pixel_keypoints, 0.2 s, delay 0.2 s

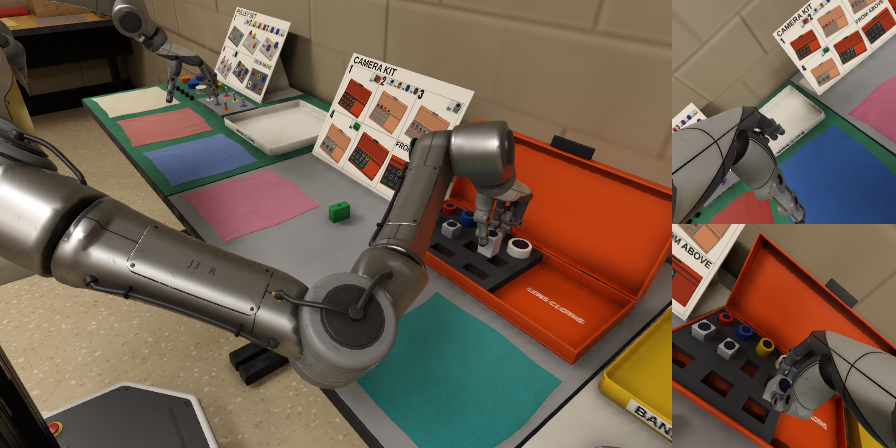R 281 18 837, -1 83 56, 77 -35 53, 24, tips 15 29 134, 25 69 135, 7 71 135, -11 47 60. L -387 -348 1247, 0 83 56, -85 29 -44, 104, tips 9 10 133, 25 -112 135, 6 -113 135, -11 -113 131. Base. Camera 585, 0 -83 -56

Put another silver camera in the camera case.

R680439534661526536671518525t501514497i499491498m500495498r500500500 L349238500334313500379301500 B500500500
